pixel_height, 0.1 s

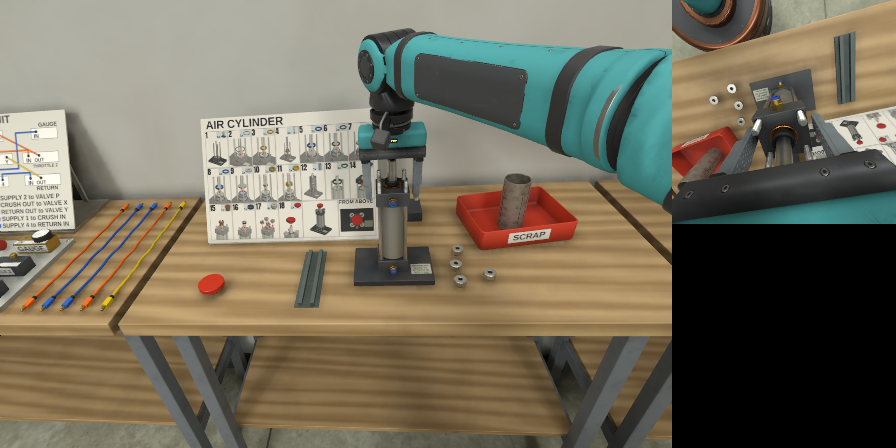R 72 350 620, 0 100 0, -100 0 8, 74. Base. Camera 539, -5 56 83, 100 9 0

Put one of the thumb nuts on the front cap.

R391187195500500500500 B500500500
